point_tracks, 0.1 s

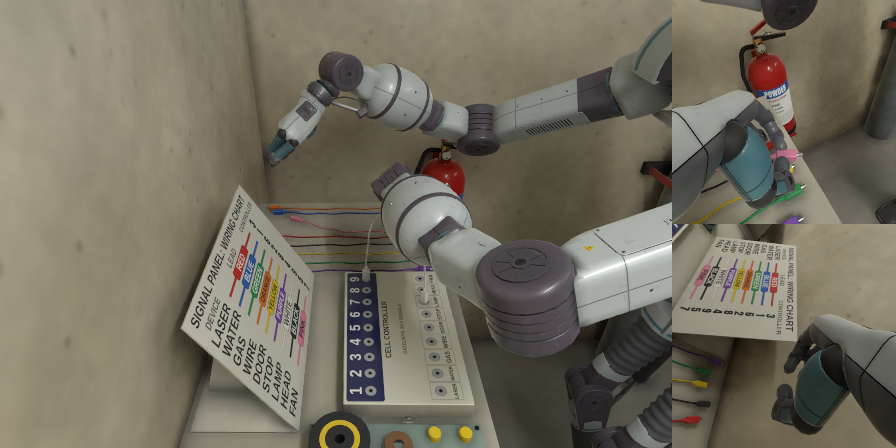R -140 -152 1101, -54 58 61, -40 46 -79, 8, tips 24 38 133, 26 79 135, 9 54 92. L 249 28 1182, 37 80 48, -17 56 -81, 0, tips 24 -43 133, 29 -72 136, 9 -56 79. Base. Camera 761, -3 -83 -56
0: (301.1, 123.1, 1.028)
1: (278.7, 156.9, 1.112)
2: (272.9, 161.1, 1.090)
3: (0.024, 0.038, 0.133)
4: (0.026, 0.079, 0.135)
5: (0.009, 0.054, 0.092)
10: (419.4, 194.8, 1.125)
11: (432.8, 236.2, 1.174)
12: (432.9, 231.6, 1.190)
13: (0.024, -0.043, 0.133)
14: (0.029, -0.072, 0.136)
15: (0.009, -0.056, 0.079)
base: (0.000, 0.000, 0.000)

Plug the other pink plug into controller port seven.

0: (311.3, 138.8, 1.065)
1: (287.4, 167.5, 1.152)
2: (281.6, 171.8, 1.130)
3: (0.024, 0.038, 0.134)
4: (0.027, 0.079, 0.135)
5: (0.009, 0.054, 0.093)
10: (426.4, 194.4, 1.090)
11: (434.3, 238.3, 1.142)
12: (434.6, 233.7, 1.158)
13: (0.026, -0.056, 0.127)
14: (0.030, -0.059, 0.128)
